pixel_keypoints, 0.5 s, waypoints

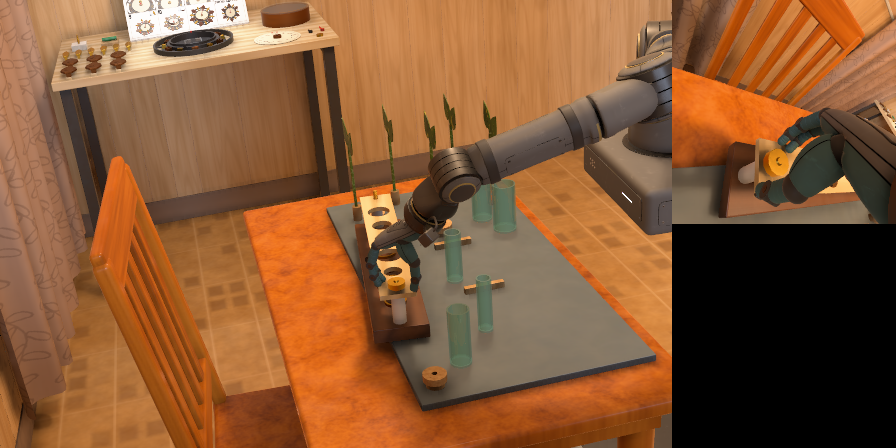R 93 90 1484, 11 89 43, -86 -13 50, 48, tips 12 9 105, 17 69 105, 3 69 105. Base. Camera 845, -11 -89 -43

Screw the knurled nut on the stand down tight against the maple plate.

R553482501582581513537590489t500500500i500500500m500500500 B500500500
